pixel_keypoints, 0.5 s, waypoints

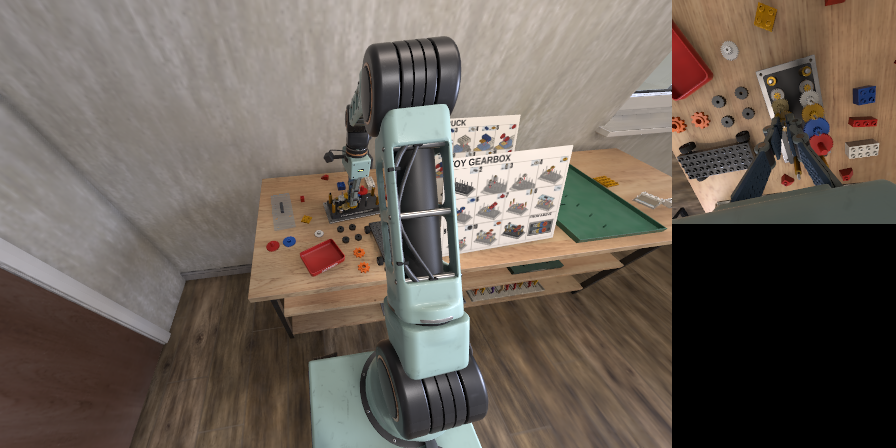R 58 -87 792, -1 67 74, -26 -72 65, 10. Base. Head -8 48. Camera 605, 0 -67 -74

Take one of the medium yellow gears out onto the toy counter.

R518415489517461495515456486 E501499
